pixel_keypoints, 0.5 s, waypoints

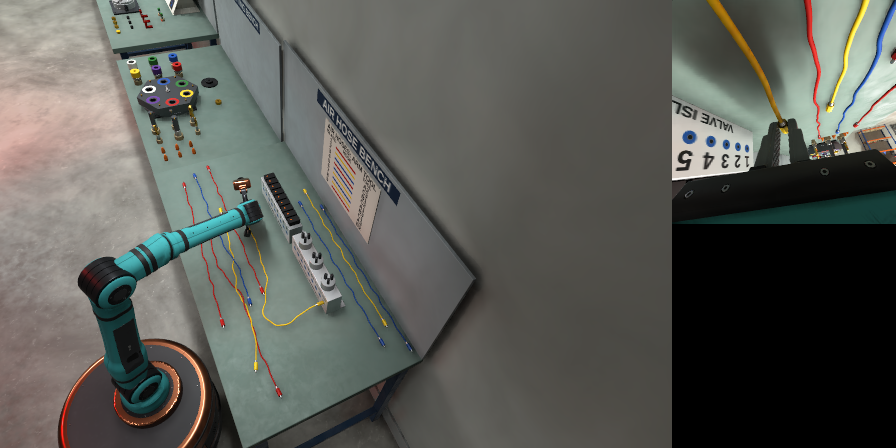R -390 -50 1789, -29 -3 96, -94 21 -28, 13. Base. Camera 1450, 9 -63 -77

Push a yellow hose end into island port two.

R398462500411465499406463506 B500500500
